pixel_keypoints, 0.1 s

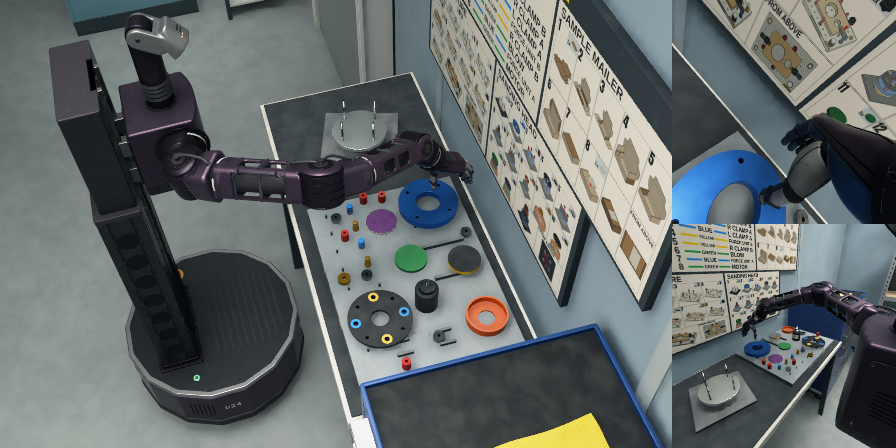R 266 -104 1945, 7 62 78, 91 -36 21, 60, tips 13 4 105, 17 76 105, 3 76 105, -10 77 102, -23 79 90. Base. Camera 1577, -7 -62 -78

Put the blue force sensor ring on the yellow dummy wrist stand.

R612381500594443499627423500t500499500i500500500m500501500r500500500l500500500 B500500500
